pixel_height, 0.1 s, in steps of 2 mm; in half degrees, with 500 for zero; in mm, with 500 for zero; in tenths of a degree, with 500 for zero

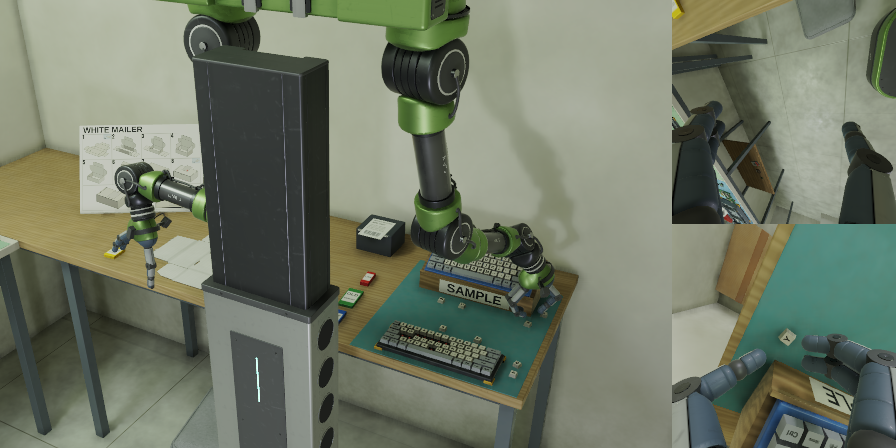R 505 1095 1578, 0 100 0, -99 0 -13, 34, tips 0 -26 130, 12 25 131, -12 25 131. L -516 957 1604, -33 93 14, 67 33 -67, 126, tips 0 75 145, 12 -74 147, -12 -74 147. Base. Camera 1933, 0 47 89, 100 0 0

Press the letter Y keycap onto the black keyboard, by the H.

R529318411500499500493t500505499i500496499m500496500 L134263488 B500500500
